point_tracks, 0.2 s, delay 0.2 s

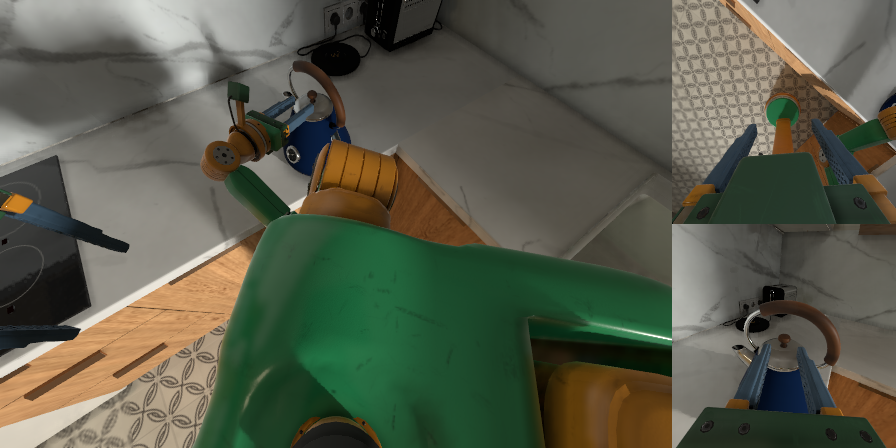R -80 -258 490, 48 -69 54, 87 45 -20, 38. L -261 65 236, 0 40 91, 19 -90 40, 80. Camera 1425, 0 -40 -92
0: (262.6, 130.4, 0.425)
1: (287.5, 100.4, 0.496)
2: (309.7, 109.5, 0.485)
10: (-129.6, 251.8, 0.126)
11: (114.4, 240.3, 0.256)
12: (54.3, 336.7, 0.216)

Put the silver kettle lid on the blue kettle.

0: (240.9, 145.3, 0.394)
1: (271.0, 111.1, 0.465)
2: (294.1, 121.1, 0.453)
10: (-130.7, 253.4, 0.126)
11: (114.1, 240.8, 0.255)
12: (54.1, 337.4, 0.216)
